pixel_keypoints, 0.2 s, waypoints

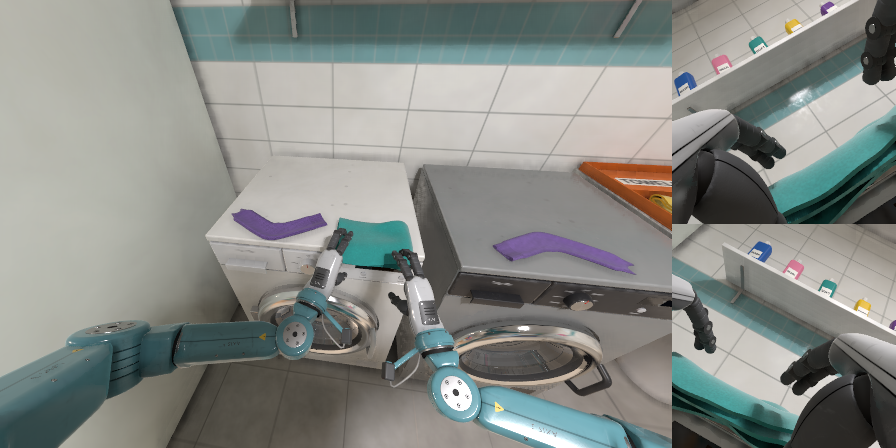R 135 118 510, -20 -22 96, 8 -97 -21, 88, tips 15 -5 124, 21 98 125, 4 99 125. L 24 79 562, 40 -17 90, -8 97 21, 95, tips 15 9 124, 21 -102 125, 4 -102 125. Base. Head 9 40. Camera 427, 0 -76 -65

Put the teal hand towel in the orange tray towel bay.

R588621500555606498561545501t500500500i500500500m500499500 L488567510506572506511512510t500499500i500500500m500500500 B500500500 E500500
